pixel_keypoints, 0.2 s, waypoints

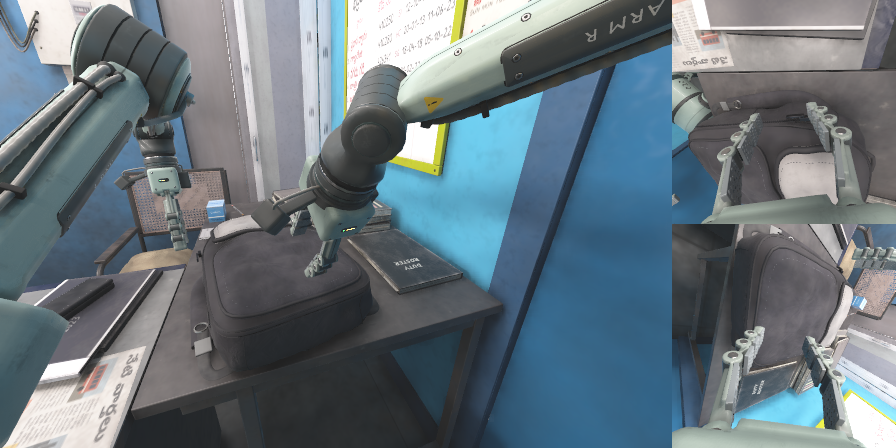R -45 36 392, -32 49 81, -37 -85 37, 60. L -362 37 591, 13 98 18, -47 -9 88, 68. Camera 1160, 0 -93 -38

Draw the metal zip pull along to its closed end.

R494468493480566496464502493 L324419449339497454336503448
